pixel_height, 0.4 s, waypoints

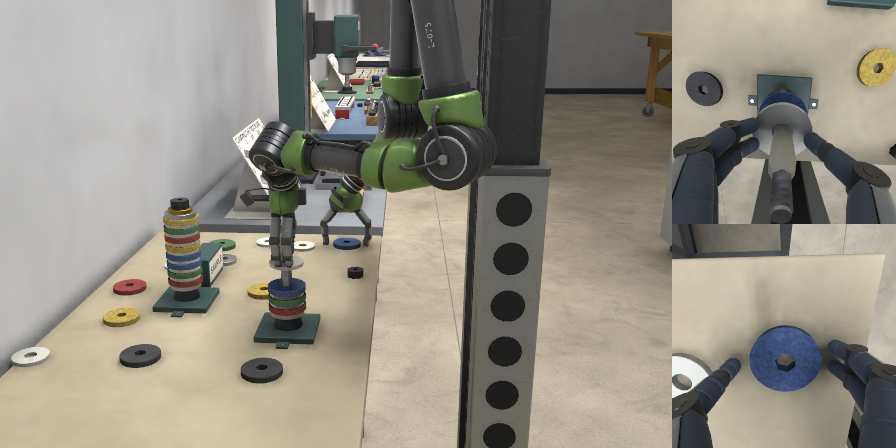R 23 614 1868, 0 100 0, 100 0 -2, 93, tips 0 -56 145, 12 54 147, -12 54 147. L -102 464 1329, 1 100 0, 12 0 99, 46, tips 0 30 145, 12 -34 146, -12 -34 147. Base. Camera 631, 0 29 96, 100 1 0

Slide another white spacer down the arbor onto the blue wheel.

R345239017500500500501t500500500i500500500m500500500 L286254164500500500485t500490498i500507499m500509499 B500500500
